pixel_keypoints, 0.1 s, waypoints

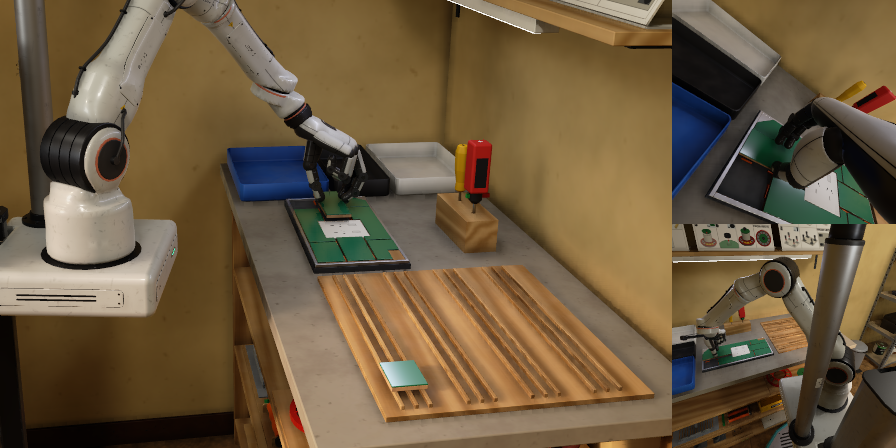R -9 -71 2185, -2 94 34, 99 -4 15, 33, tips 19 40 176, 34 92 178, 10 97 178, -15 61 80, -31 59 72. Base. Camera 726, 3 -94 -34

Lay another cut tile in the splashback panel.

R496377500487452500504452499t504520494i499491497m499491497r500501500l501499501 B500500500
